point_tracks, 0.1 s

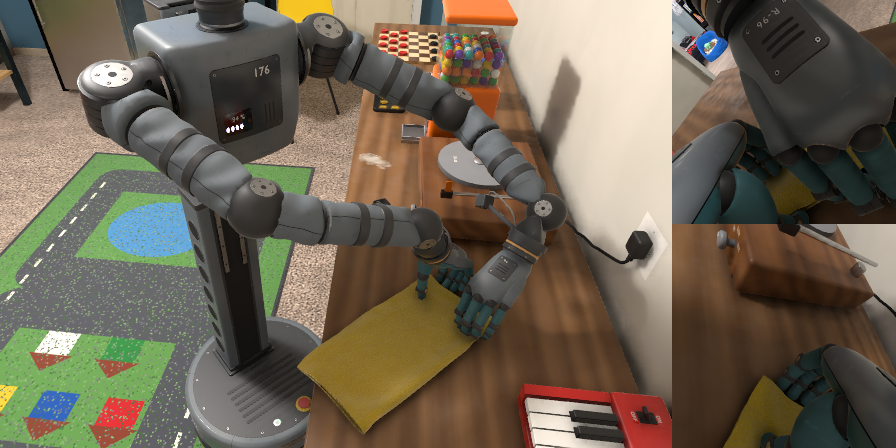R 184 118 913, -8 80 59, 74 -35 57, 44, tips 14 17 125, 21 78 125, 4 75 125, -13 76 121, -28 78 109. L 246 166 857, -8 80 60, 73 -36 57, 46, tips 15 -15 124, 21 -75 125, 4 -76 125, -12 -76 122, -28 -78 109. Camera 697, 1 -76 -65
0: (444.9, 235.5, 0.842)
1: (420.8, 292.2, 0.895)
2: (441.8, 278.0, 0.931)
3: (0.014, 0.017, 0.125)
4: (0.021, 0.078, 0.125)
5: (0.004, 0.075, 0.125)
6: (-0.013, 0.076, 0.121)
7: (-0.028, 0.078, 0.109)
10: (490.7, 265.9, 0.785)
11: (482.9, 307.4, 0.875)
12: (462.0, 324.7, 0.838)
13: (0.015, -0.015, 0.124)
14: (0.021, -0.075, 0.125)
15: (0.004, -0.076, 0.125)
16: (-0.012, -0.076, 0.122)
17: (-0.028, -0.078, 0.109)

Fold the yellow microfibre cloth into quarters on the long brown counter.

0: (443.5, 237.7, 0.842)
1: (420.2, 293.8, 0.895)
2: (438.0, 281.9, 0.928)
3: (0.015, 0.023, 0.125)
4: (0.021, 0.073, 0.125)
5: (0.004, 0.070, 0.125)
6: (-0.013, 0.071, 0.121)
7: (-0.028, 0.074, 0.109)
10: (489.7, 267.0, 0.785)
11: (479.9, 310.0, 0.872)
12: (461.8, 324.8, 0.839)
13: (0.015, -0.020, 0.124)
14: (0.021, -0.070, 0.125)
15: (0.004, -0.071, 0.125)
16: (-0.012, -0.071, 0.122)
17: (-0.028, -0.072, 0.109)
